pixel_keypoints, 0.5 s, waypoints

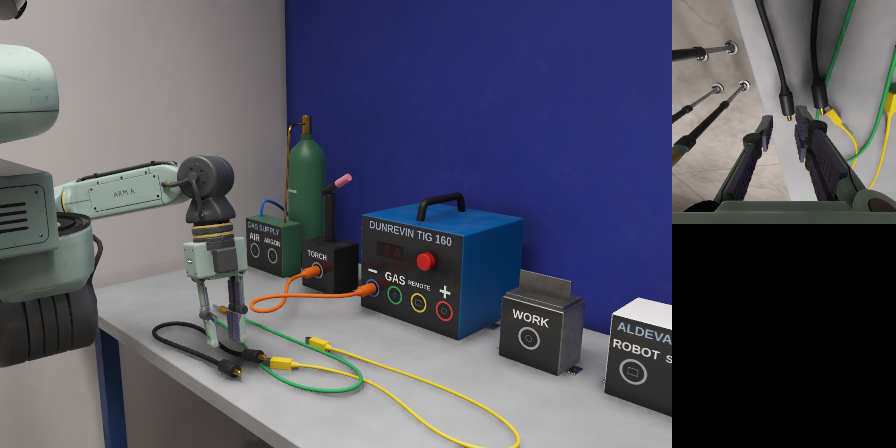R -176 171 938, 10 99 6, 83 -12 55, 28. Base. Camera 450, 0 -98 -22

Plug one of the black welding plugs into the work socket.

R380595515376710519401696524 B500500500
